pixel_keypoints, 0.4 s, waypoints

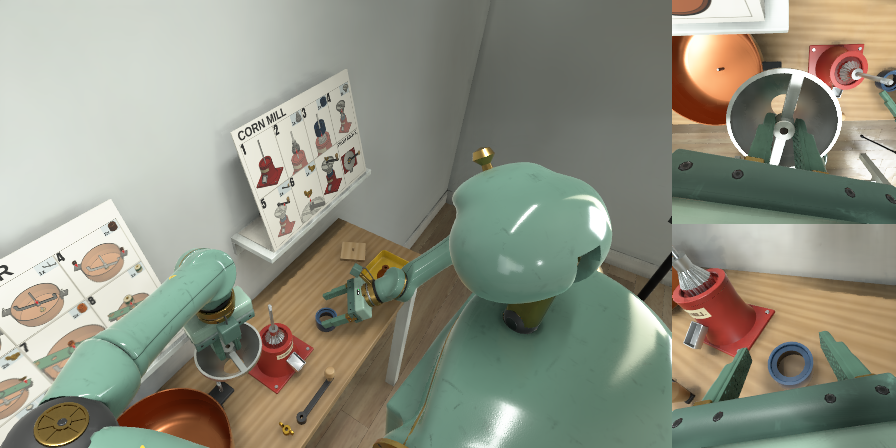R -23 231 1084, -87 37 33, 1 -66 75, 82. L -202 232 753, -1 75 66, 75 -43 50, 22. Base. Camera 954, 0 -75 -66

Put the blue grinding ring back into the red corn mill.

R529618523490660526491618519 L380625499397678492387688507 B500500500
